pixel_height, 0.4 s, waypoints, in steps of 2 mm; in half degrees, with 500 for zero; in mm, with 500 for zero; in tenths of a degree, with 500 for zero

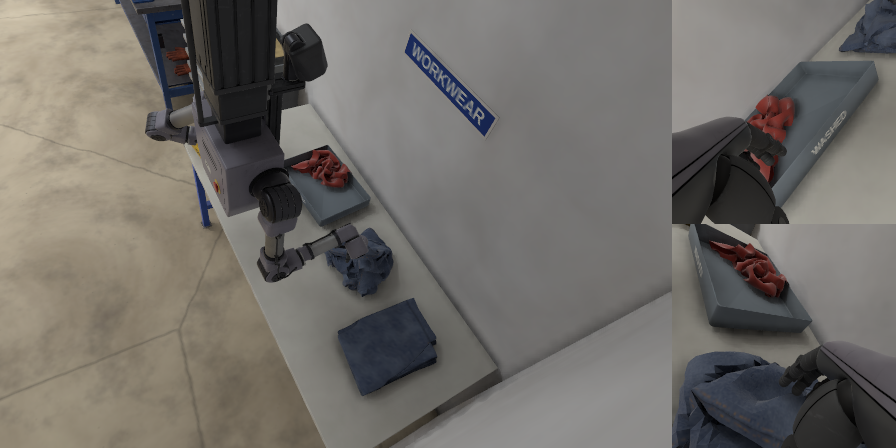R 300 1505 921, 0 100 0, 28 0 96, 83, tips 15 -2 124, 25 96 126, 5 96 125, -15 96 122, -38 94 107. L -93 1452 1315, 0 100 0, -97 0 -25, 96, tips 15 12 123, 26 -105 124, 5 -106 125, -16 -106 122, -40 -102 103. Base. Camera 2415, 13 81 57, 99 -16 0

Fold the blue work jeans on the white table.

R348253441500500500500t500500500i500500500m500500500r500500500l500500500 L266163482 B500500500
